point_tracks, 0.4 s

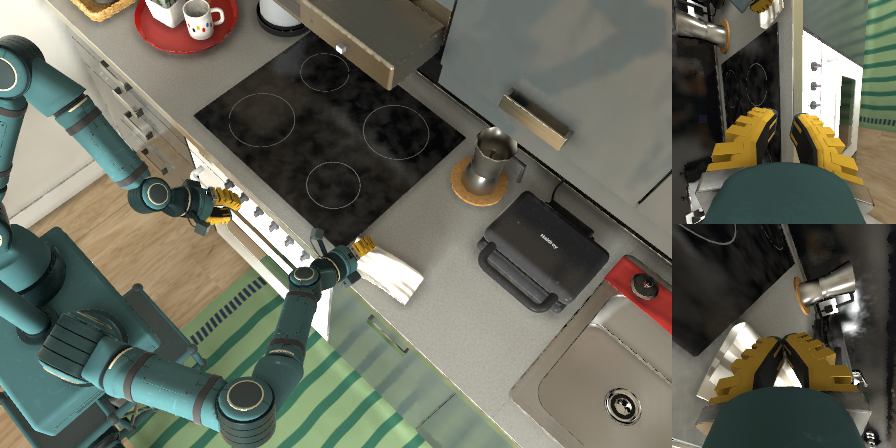R 70 51 1401, 70 -43 57, 43 -38 -82, 0. L -242 -35 1350, 72 12 69, -59 63 51, 18. Camera 2226, 3 -45 -89
0: (328.7, 268.9, 1.333)
1: (362.7, 246.3, 1.409)
2: (366.8, 243.3, 1.393)
10: (181.6, 200.1, 1.267)
11: (224.6, 213.0, 1.359)
12: (232.9, 202.3, 1.340)

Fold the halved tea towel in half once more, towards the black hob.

0: (328.3, 268.9, 1.332)
1: (358.9, 243.3, 1.412)
2: (362.9, 240.1, 1.396)
10: (181.6, 200.1, 1.267)
11: (224.8, 212.7, 1.359)
12: (232.7, 202.6, 1.341)
